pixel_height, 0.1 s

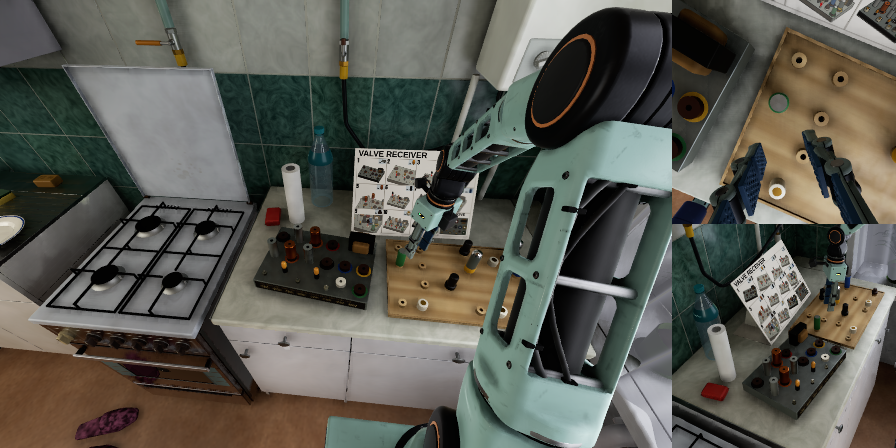R 228 568 499, -6 100 8, 84 1 54, 43. Base. Camera 713, 0 69 72, 100 0 0

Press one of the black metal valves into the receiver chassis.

R439254137502500500500 B500500500
